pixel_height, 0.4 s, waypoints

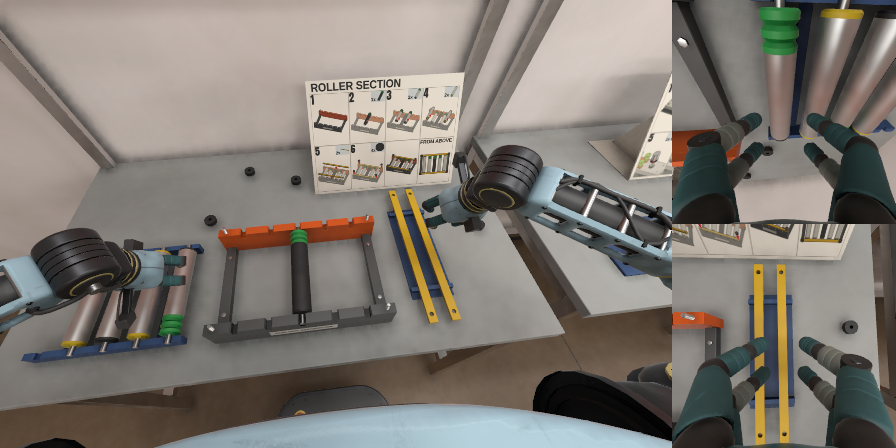R 234 467 356, 0 91 41, 99 -5 11, 30, tips 19 -23 131, 19 23 131, -19 23 131, -19 -23 131. L -354 508 238, -14 92 36, -99 -10 -13, 46, tips 19 31 131, 19 -31 131, -19 -31 131, -19 31 131. Base. Camera 613, 0 81 58, 100 0 0

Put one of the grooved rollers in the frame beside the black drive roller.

R443215146500500500499t500499499i500500500m500500500r500500500 L172283057459500485501i500500500m500500500r500500500 B500500500
